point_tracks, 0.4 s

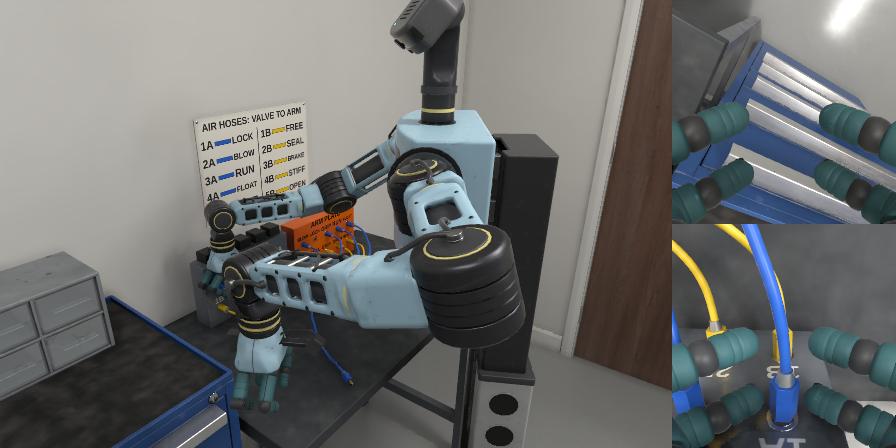R -284 184 1245, 0 92 39, -61 30 -73, 23, tips 19 -20 109, 19 20 109, -19 19 109, -19 -20 109. L -105 271 728, 2 93 38, -16 37 -91, 33, tips 19 25 110, 19 -25 110, -19 -25 110, -19 25 109. Base. Camera 1549, -2 -93 -37
0: (222.4, 252.1, 1.199)
1: (232.7, 290.1, 1.261)
2: (219.9, 296.9, 1.229)
3: (0.019, -0.020, 0.109)
4: (0.019, 0.020, 0.109)
5: (-0.019, 0.019, 0.109)
6: (-0.019, -0.020, 0.109)
10: (260.0, 334.4, 0.683)
11: (261.0, 413.3, 0.703)
12: (271.3, 388.2, 0.752)
13: (0.019, 0.025, 0.110)
14: (0.019, -0.025, 0.110)
15: (-0.019, -0.025, 0.110)
16: (-0.019, 0.025, 0.109)
base: (0.000, 0.000, 0.000)

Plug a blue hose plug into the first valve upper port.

0: (225.2, 254.4, 1.194)
1: (236.9, 292.9, 1.253)
2: (223.6, 299.7, 1.222)
10: (260.3, 334.4, 0.682)
11: (261.3, 413.3, 0.703)
12: (271.6, 388.2, 0.752)
16: (-0.019, 0.025, 0.110)
